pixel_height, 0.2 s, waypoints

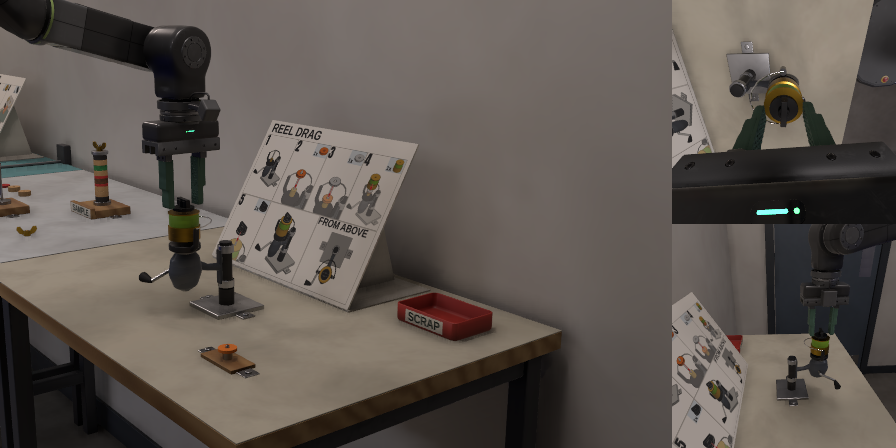R -234 275 1320, 0 100 0, -73 0 -68, 42. Camera 469, 0 23 97, 100 -1 0

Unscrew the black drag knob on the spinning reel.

R182197194501515500500
